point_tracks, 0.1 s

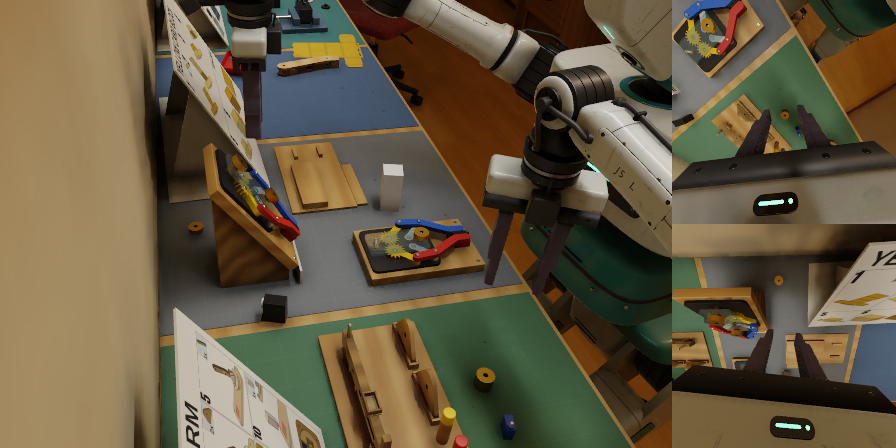R -132 -164 970, -5 77 63, -7 -64 77, 40. L 233 70 785, -5 77 63, 96 20 -17, 50. Base. Camera 700, 5 -77 -64
0: (250.2, 50.5, 0.894)
1: (252.4, 131.0, 0.947)
2: (253.8, 112.3, 0.993)
10: (537.4, 203.8, 0.709)
11: (540.7, 282.5, 0.779)
12: (486.6, 270.9, 0.791)
base: (0.000, 0.000, 0.000)

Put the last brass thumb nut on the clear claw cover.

0: (251.5, 48.1, 0.901)
1: (253.4, 128.2, 0.954)
2: (255.2, 109.7, 1.000)
10: (540.2, 205.6, 0.707)
11: (543.5, 283.9, 0.777)
12: (489.1, 272.9, 0.789)
base: (0.000, 0.000, 0.023)
